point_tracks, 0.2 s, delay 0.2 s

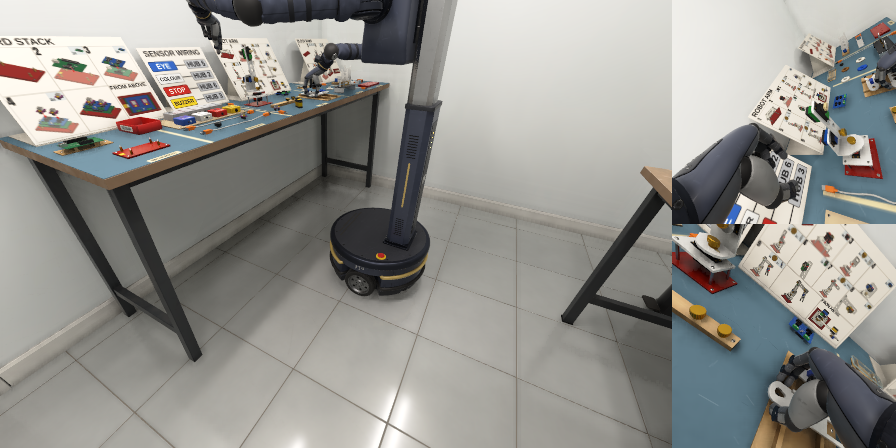R -126 -688 1484, -2 83 56, -88 -28 38, 32, tips 15 23 124, 24 70 125, 6 70 125, -10 40 66, -21 39 59. L -478 -720 1146, -5 66 75, 10 75 -65, 19, tips 15 -23 124, 15 -71 126, 6 -43 74, -10 -40 66, -21 -39 60. Base. Camera 1127, 2 -83 -55
0: (310.6, 67.3, 1.417)
1: (315.3, 93.6, 1.474)
2: (307.1, 92.6, 1.494)
3: (0.015, 0.023, 0.124)
4: (0.024, 0.070, 0.125)
5: (0.006, 0.070, 0.125)
6: (-0.010, 0.040, 0.066)
7: (-0.021, 0.039, 0.059)
10: (209.9, 11.3, 1.056)
11: (217.5, 48.9, 1.133)
12: (219.1, 45.6, 1.159)
13: (0.015, -0.023, 0.124)
14: (0.015, -0.071, 0.126)
15: (0.006, -0.043, 0.074)
16: (-0.010, -0.040, 0.066)
17: (-0.021, -0.039, 0.060)
base: (0.000, 0.000, 0.000)

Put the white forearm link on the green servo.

0: (310.6, 67.3, 1.417)
1: (313.9, 93.4, 1.478)
2: (308.6, 92.7, 1.490)
3: (0.016, 0.033, 0.123)
4: (0.023, 0.064, 0.125)
5: (0.006, 0.064, 0.125)
6: (-0.010, 0.040, 0.065)
7: (-0.021, 0.039, 0.058)
10: (209.9, 11.3, 1.056)
11: (217.5, 48.9, 1.134)
12: (219.1, 45.6, 1.159)
14: (0.015, -0.070, 0.126)
